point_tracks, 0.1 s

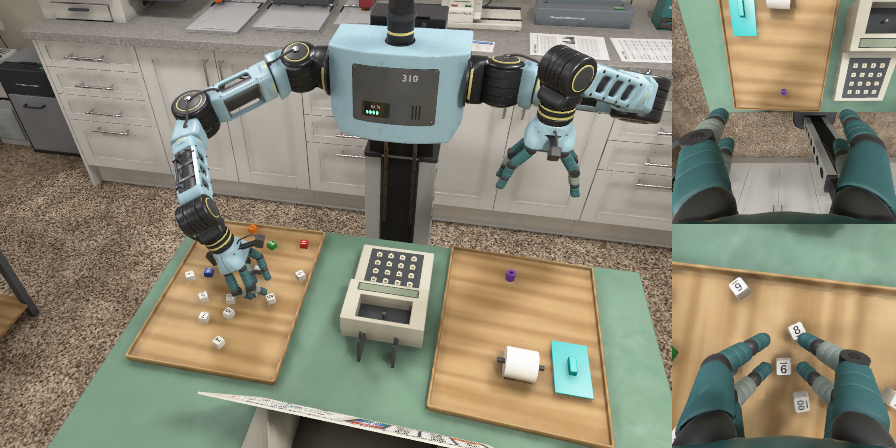R -175 135 1179, 45 69 56, -8 66 -75, 28, tips 19 -22 131, 19 22 131, -19 22 131, -19 -22 131. L 380 -81 998, 4 75 66, -97 -13 20, 112, tips 19 66 131, 19 -66 131, -19 -66 131, -19 66 131. Base. Camera 909, -4 -75 -66
0: (225.8, 247.8, 1.112)
1: (258.4, 275.9, 1.197)
2: (254.3, 291.8, 1.161)
3: (0.019, -0.022, 0.131)
4: (0.019, 0.022, 0.131)
5: (-0.019, 0.022, 0.131)
6: (-0.019, -0.022, 0.131)
10: (551.3, 124.2, 0.919)
11: (500.5, 175.9, 1.012)
12: (573.6, 183.9, 0.985)
13: (0.019, 0.066, 0.131)
14: (0.019, -0.066, 0.131)
15: (-0.019, -0.066, 0.131)
16: (-0.019, 0.066, 0.131)
base: (0.000, 0.000, 0.000)

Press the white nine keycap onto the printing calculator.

0: (226.8, 251.2, 1.119)
1: (259.2, 279.0, 1.204)
2: (255.0, 295.0, 1.168)
10: (551.4, 124.1, 0.919)
11: (500.5, 175.8, 1.012)
12: (573.7, 183.8, 0.985)
